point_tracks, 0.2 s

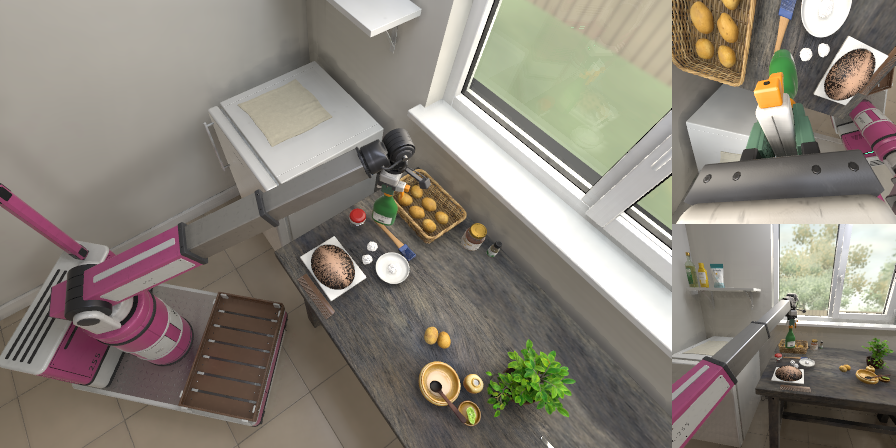R 165 -116 1150, 0 49 87, -42 79 -45, 24. Camera 1200, 0 -50 -87
0: (394.3, 160.1, 1.046)
1: (391.4, 179.9, 1.160)
2: (386.3, 190.6, 1.140)

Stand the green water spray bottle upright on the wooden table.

0: (405.6, 168.0, 1.029)
1: (401.3, 188.6, 1.141)
2: (396.8, 197.4, 1.125)
